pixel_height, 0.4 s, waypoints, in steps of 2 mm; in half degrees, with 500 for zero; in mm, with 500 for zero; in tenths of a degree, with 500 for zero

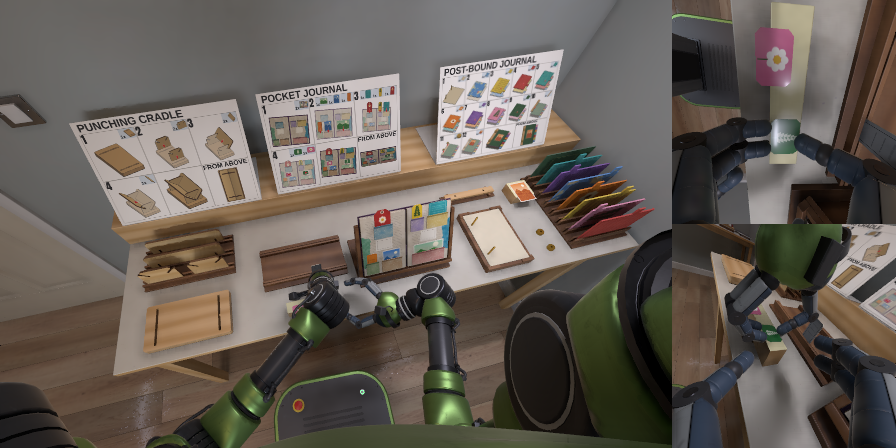R 34 817 268, -89 29 35, 18 -48 86, 65, tips 0 -42 145, 12 41 147, -12 40 146. L -36 848 273, -1 100 5, -20 -5 98, 21, tips 0 18 128, 12 -20 130, -12 -19 130. Base. Camera 1704, 0 85 53, 100 0 0

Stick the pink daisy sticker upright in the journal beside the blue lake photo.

R347298443500500500501t500501500i500500500m500500500 L323299429500500500497t500499500i500504499m500502499 B500500500
